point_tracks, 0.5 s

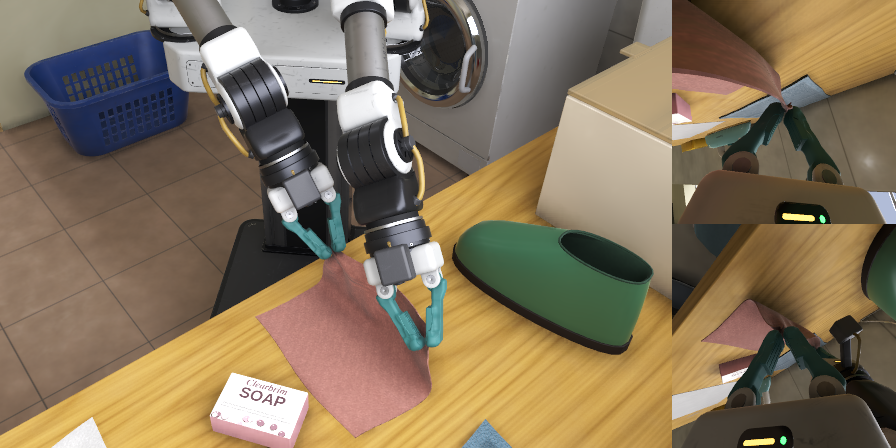R -8 25 781, 44 87 21, 89 -46 4, 1. L 90 115 680, 26 97 -5, 91 -26 -34, 1. Camera 1467, 1 -75 -66
0: (281.7, 152.8, 0.755)
1: (320.4, 247.9, 0.780)
2: (336.4, 239.7, 0.781)
10: (392.0, 222.1, 0.686)
11: (432.6, 332.9, 0.676)
12: (412.7, 337.1, 0.683)

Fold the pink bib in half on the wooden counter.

0: (281.8, 152.8, 0.755)
1: (320.9, 247.7, 0.781)
2: (336.0, 239.9, 0.782)
10: (391.6, 222.2, 0.685)
11: (432.1, 333.0, 0.676)
12: (411.9, 337.3, 0.683)
